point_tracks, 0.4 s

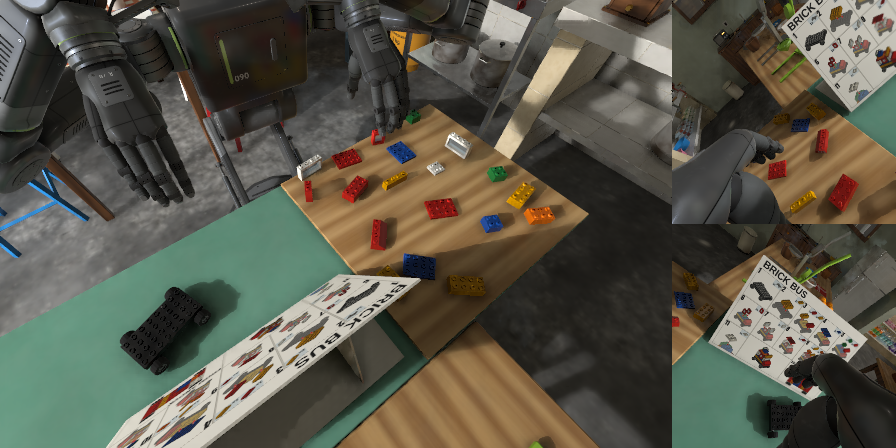R -237 -87 457, 0 54 84, 50 73 -47, 96, tips 15 -12 123, 21 106 124, 4 106 125, -13 107 122, -28 104 102. L 59 -213 589, 0 54 84, -50 -73 47, 96, tips 15 12 123, 21 -106 124, 4 -106 125, -13 -107 122, -28 -104 102. Base. Camera 592, -1 -55 -84
0: (125.4, 88.3, 0.356)
1: (162.2, 139.1, 0.484)
2: (182.6, 190.2, 0.429)
3: (0.015, -0.012, 0.123)
4: (0.021, 0.106, 0.124)
5: (0.004, 0.106, 0.125)
6: (-0.013, 0.107, 0.122)
7: (-0.028, 0.104, 0.102)
10: (372.9, 43.6, 0.488)
11: (350.3, 92.7, 0.616)
12: (384.3, 127.3, 0.561)
13: (0.015, 0.012, 0.123)
14: (0.021, -0.106, 0.124)
15: (0.004, -0.106, 0.125)
16: (-0.013, -0.107, 0.122)
17: (-0.028, -0.104, 0.102)
base: (0.000, 0.000, 0.000)

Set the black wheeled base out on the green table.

0: (124.1, 88.0, 0.356)
1: (161.3, 138.8, 0.484)
2: (181.7, 189.9, 0.429)
10: (372.0, 43.3, 0.488)
11: (349.7, 92.5, 0.616)
12: (383.7, 127.0, 0.561)
base: (0.032, 0.029, -0.076)
